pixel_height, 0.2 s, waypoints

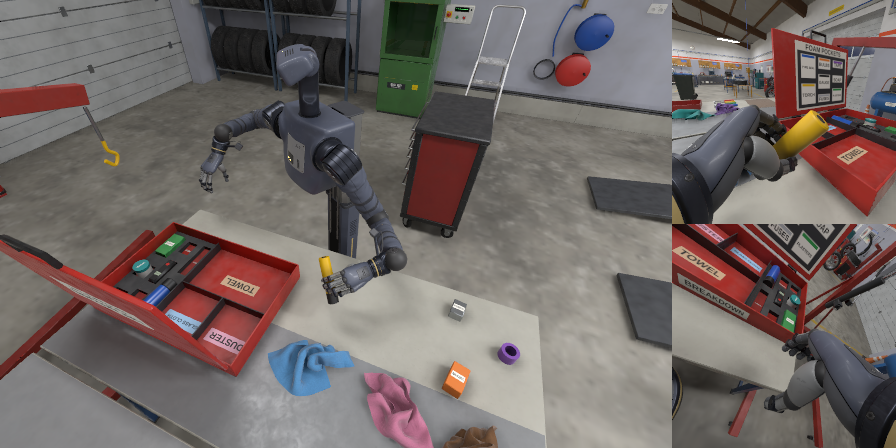R -508 799 1133, 0 100 0, -53 0 -85, 79, tips 15 -1 124, 21 94 126, 4 94 125, -13 95 122, -27 93 108. L -17 804 622, -79 59 16, 49 46 74, 28, tips 15 -24 124, 20 -66 125, 4 -68 125, -13 -66 122, -28 -65 110. Base. Camera 982, 1 67 74, 100 -1 0

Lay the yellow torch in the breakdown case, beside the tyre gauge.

R217184183500500500501t500500500i500500500m500500500r500500500l500502499 L314277178490511492485t500480495i500510498m500506498r501505498l500500500 B500500500
